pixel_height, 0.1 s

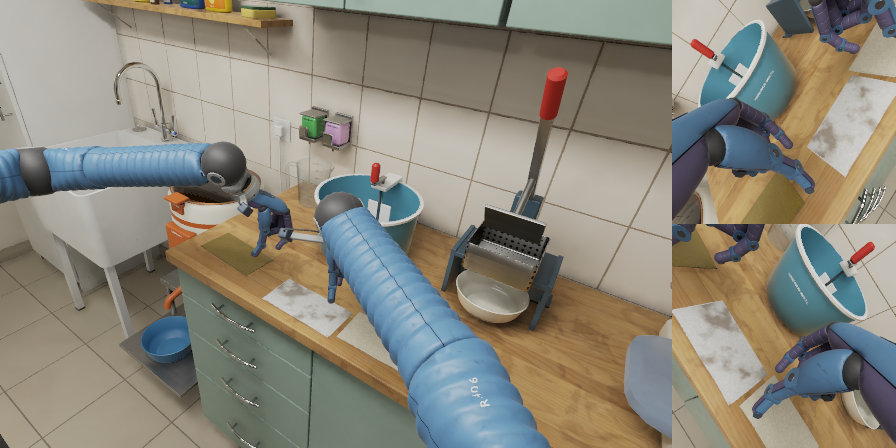R 36 548 650, -2 100 -7, 27 8 96, 29, tips 16 7 144, 15 67 142, 7 35 80, -9 32 70. L -123 534 763, -6 100 -4, -82 -7 -57, 28, tips 15 -8 144, 15 -67 142, 6 -35 80, -9 -32 69. Camera 669, 3 52 86, 100 -6 0

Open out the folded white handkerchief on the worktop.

R332294084500500500496t499504500i500502501m500499501r499500501 L277264086500501500498t500496500i500497500m500501501r500501502
